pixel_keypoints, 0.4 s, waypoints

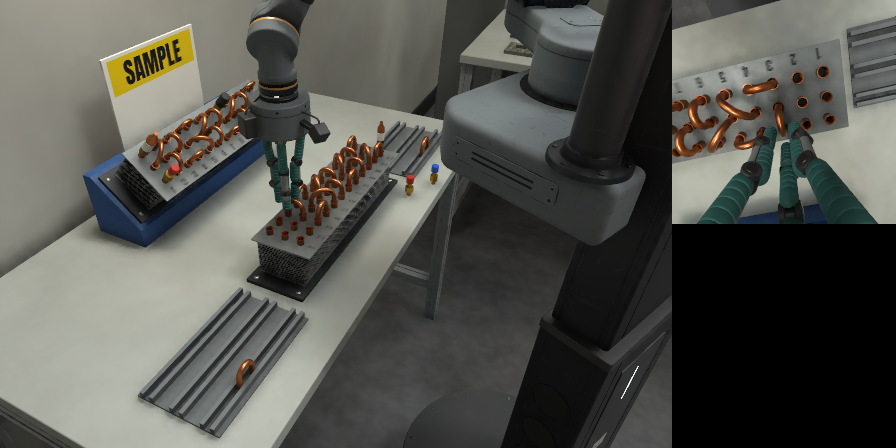R -91 -49 988, 1 81 59, 4 59 -81, 19. Base. Camera 678, 0 -80 -60

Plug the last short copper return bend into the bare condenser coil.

R445352484451434485449451485 B500500500
